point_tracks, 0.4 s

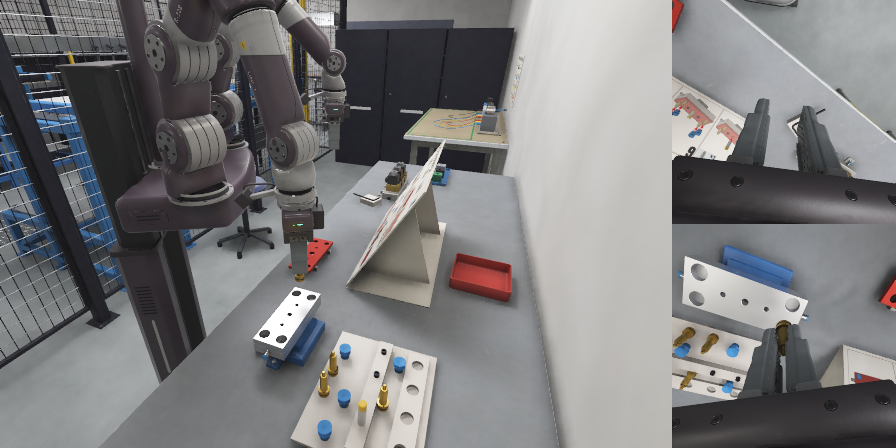R -68 74 634, 0 89 46, -15 -46 88, 11. L -7 -245 1040, -1 88 47, -9 -46 88, 30. Base. Camera 1353, 0 -89 -47
0: (295.2, 204.2, 0.578)
1: (299.1, 267.8, 0.621)
2: (298.2, 258.5, 0.647)
10: (333.0, 101.2, 0.984)
11: (332.1, 140.5, 1.062)
12: (333.5, 144.7, 1.018)
base: (0.000, 0.000, 0.000)

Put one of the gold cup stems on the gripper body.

0: (290.4, 214.8, 0.599)
1: (294.2, 273.9, 0.646)
2: (293.8, 267.9, 0.664)
